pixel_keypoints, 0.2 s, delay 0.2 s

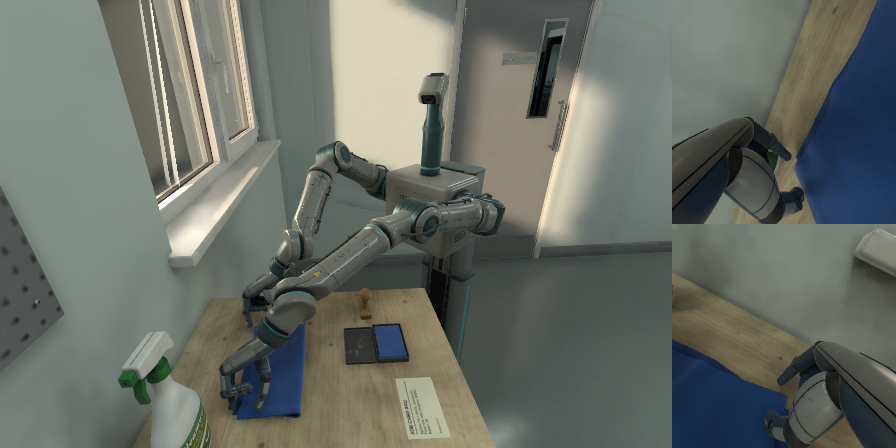R -193 248 827, 4 98 17, -100 4 2, 17, tips 15 22 122, 21 73 123, 6 36 87, -8 31 78, -18 32 70. L -176 345 621, 4 100 -9, 100 -4 -2, 17, tips 16 -23 122, 22 -73 123, 7 -36 87, -8 -31 78, -18 -32 70. Camera 1497, -5 -91 -42

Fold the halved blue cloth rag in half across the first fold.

R412566490422633490410634489t500500500i500499500m500501500r500500500l501500500 L396658486405754487388755486t501500500i500500500m500500500r500500500l501500500
